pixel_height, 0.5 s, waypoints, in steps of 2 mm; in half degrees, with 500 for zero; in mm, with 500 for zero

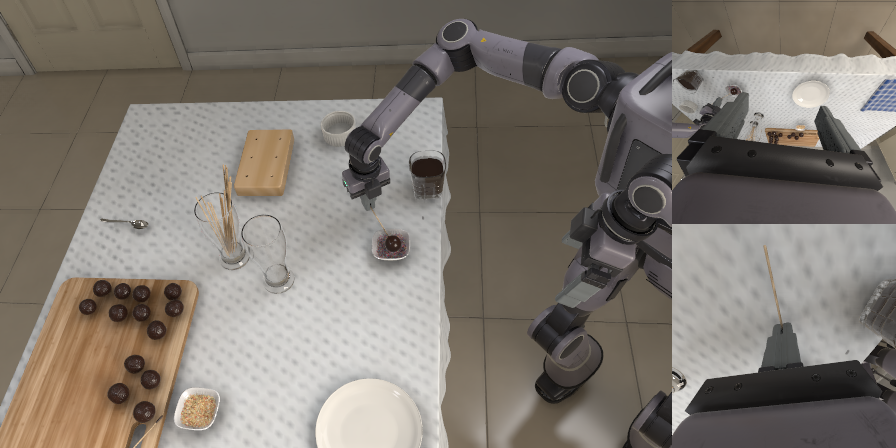R -69 1165 965, -3 100 9, 92 -1 40, 1. L 241 821 527, -33 94 9, -28 0 -96, 94. Camera 1968, -10 78 61, 99 12 0

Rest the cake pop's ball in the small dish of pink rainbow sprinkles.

R367201401500500500523 L571267573501499500500
